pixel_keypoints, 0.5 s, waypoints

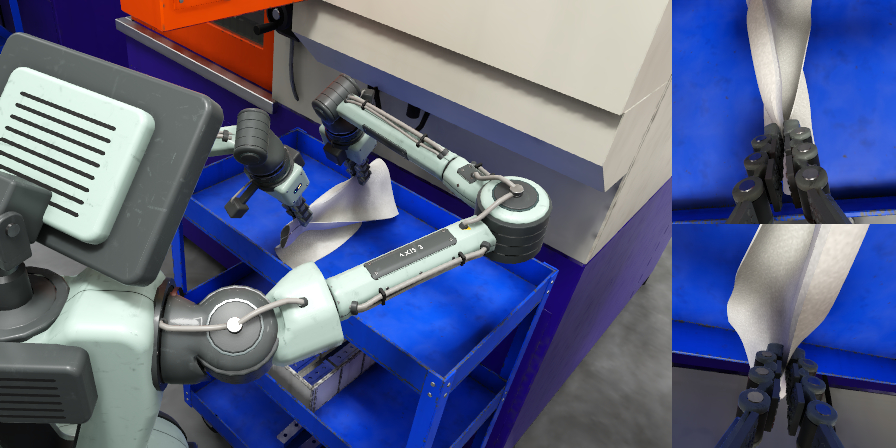R 44 -94 1150, 18 40 90, -78 -51 38, 5. L -60 -15 1047, 22 42 88, 78 46 -42, 3. Camera 1450, 10 -80 -60

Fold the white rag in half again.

R489375534508427528500422527 L425436532455492526443482528
